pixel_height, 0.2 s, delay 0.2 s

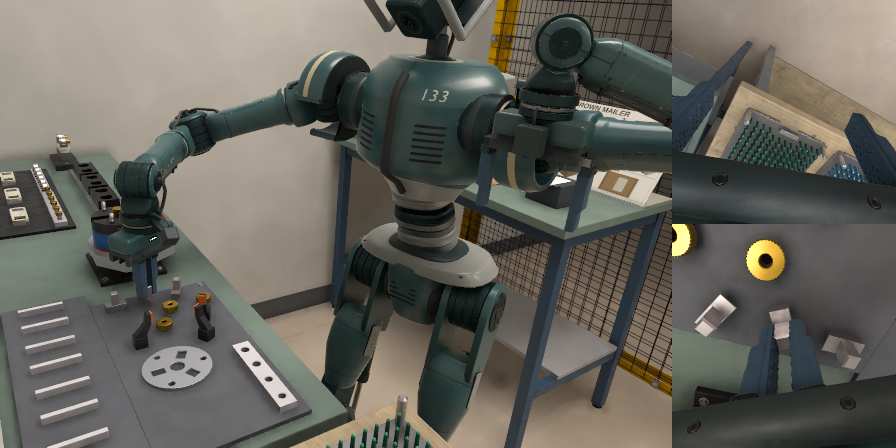R -315 506 874, 0 100 0, -45 0 -89, 11. L 264 234 668, 0 100 0, 77 0 -64, 110. Base. Camera 536, 2 38 93, 100 -6 0

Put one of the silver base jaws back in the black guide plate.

R144268067499500500489 L525207302 B500500500
